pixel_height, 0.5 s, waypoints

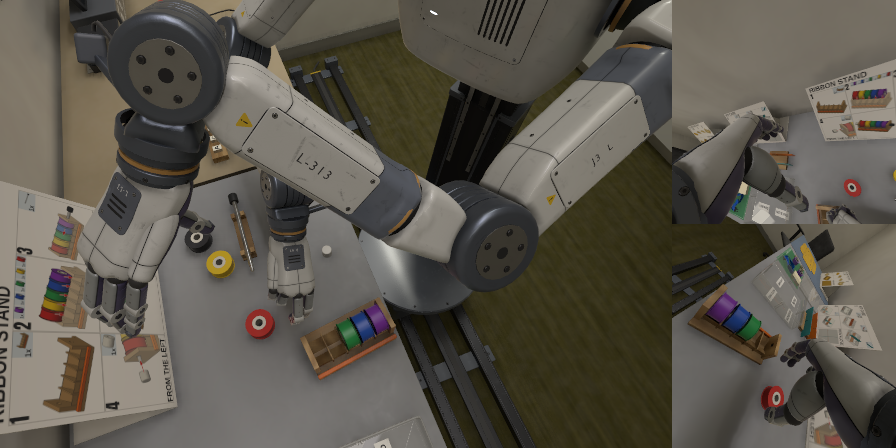R -107 700 233, -28 96 -8, 27 0 -96, 72, tips 14 3 124, 24 90 126, 6 91 126, -10 41 66, -21 39 59. L -197 377 158, 0 100 0, 65 0 76, 96, tips 15 12 123, 21 -106 124, 4 -106 125, -13 -107 122, -28 -104 102. Base. Camera 814, -3 88 47, 100 4 0

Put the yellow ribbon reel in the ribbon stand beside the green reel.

R242266102511522437499t500500500i500500500m500500500r500500500l500500499 L161264437 B500500500
